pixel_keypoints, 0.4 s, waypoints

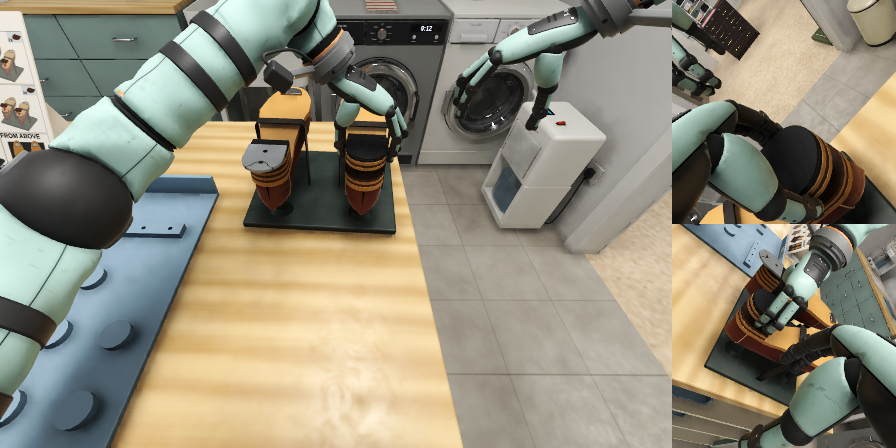R 201 -136 370, -1 67 74, -93 -28 24, 71, tips 13 -3 104, 17 80 105, 4 81 105. L 44 -103 422, 0 67 74, -100 -6 6, 54, tips 13 -5 104, 18 -72 105, 3 -72 105. Base. Head 0 29. Camera 398, 0 -67 -74

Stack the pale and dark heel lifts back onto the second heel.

Rt500500500i500500500m500500500 L537259506509391504550394506t500494500i500503500m500502500
